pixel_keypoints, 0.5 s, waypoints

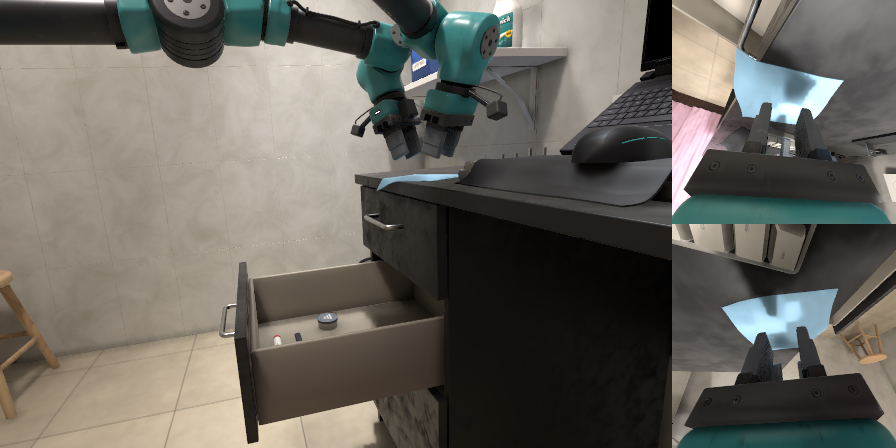R 196 -143 700, -15 89 44, -77 18 -62, 32. L 147 -153 767, 29 95 -10, 77 -17 62, 31. Camera 428, -6 -98 -20

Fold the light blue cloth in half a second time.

R621323513611416512595419513 L549339519573414519559417520
